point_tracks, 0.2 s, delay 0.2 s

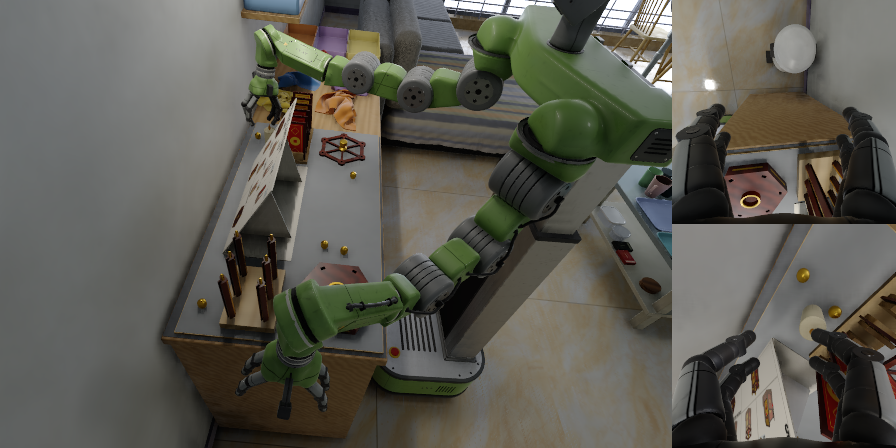R -260 -362 1259, -21 78 59, 82 -18 54, 61, tips 18 -39 146, 18 38 147, -18 38 147, -18 -38 147. L -93 294 654, -21 69 69, -97 -22 -8, 126, tips 18 74 147, 18 -74 147, -18 -74 147, -18 74 147. Base. Camera 1645, 8 -67 -74
0: (263.3, 83.9, 1.187)
1: (248.9, 118.9, 1.237)
2: (270.7, 118.2, 1.280)
3: (0.018, -0.039, 0.146)
4: (0.018, 0.038, 0.147)
5: (-0.018, 0.038, 0.147)
6: (-0.018, -0.038, 0.147)
10: (292.0, 357.2, 0.571)
11: (243.1, 378.9, 0.648)
12: (322.9, 394.1, 0.659)
13: (0.018, 0.074, 0.147)
14: (0.018, -0.074, 0.147)
15: (-0.018, -0.074, 0.147)
16: (-0.018, 0.074, 0.147)
base: (0.000, 0.000, 0.000)

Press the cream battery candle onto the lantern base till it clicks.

0: (265.4, 83.6, 1.190)
1: (252.6, 119.8, 1.238)
2: (271.0, 115.8, 1.292)
4: (0.018, 0.039, 0.147)
5: (-0.018, 0.039, 0.147)
6: (-0.018, -0.039, 0.147)
10: (292.2, 357.2, 0.571)
11: (243.3, 378.8, 0.648)
12: (323.0, 394.0, 0.659)
